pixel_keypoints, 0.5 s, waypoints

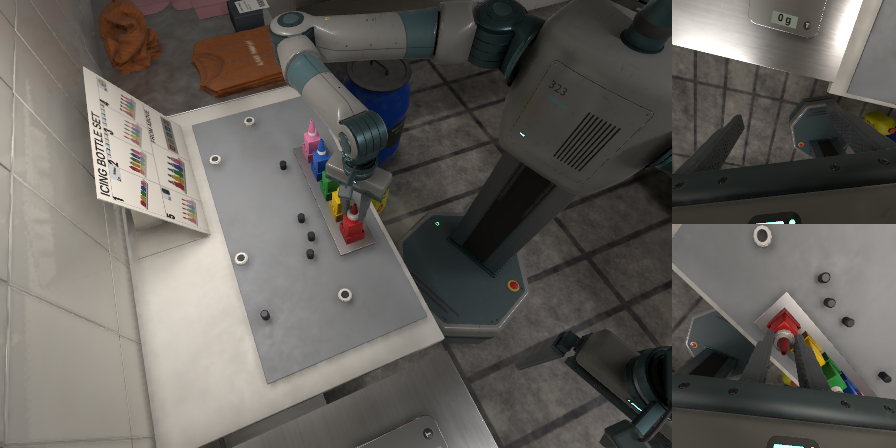R 43 -29 870, -2 49 87, -88 -42 22, 32. L 333 252 529, -2 49 87, -69 -64 34, 128. Base. Camera 876, 2 -49 -87

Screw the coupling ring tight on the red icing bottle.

R520436501516492495518469507 L785747500 B500500500
